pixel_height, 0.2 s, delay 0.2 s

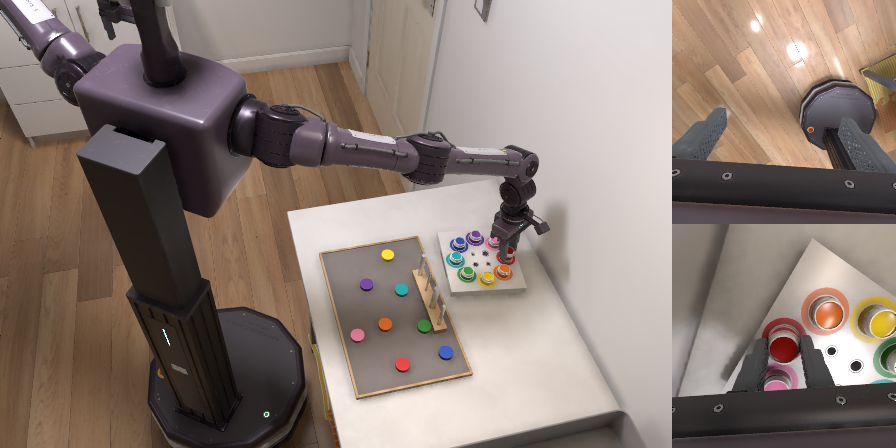R 472 1247 947, 10 99 -12, -75 0 -66, 31. L -554 959 1446, 0 100 0, 92 0 -38, 110. Base. Camera 1302, 1 77 64, 100 -2 0

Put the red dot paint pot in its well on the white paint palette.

R506251046500500500491 L129039343500500500500 B500500500
